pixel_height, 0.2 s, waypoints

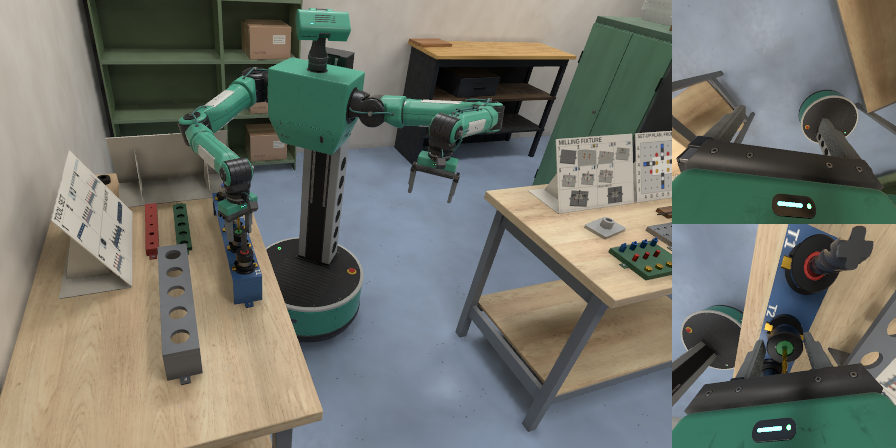R -224 807 1114, 1 100 0, -67 0 -74, 57. L 344 654 1176, 0 100 0, -93 0 36, 110. Base. Camera 960, 5 56 83, 100 -9 0

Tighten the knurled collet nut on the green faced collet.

R238232153500500500508 L429192306500500500500 B500500500
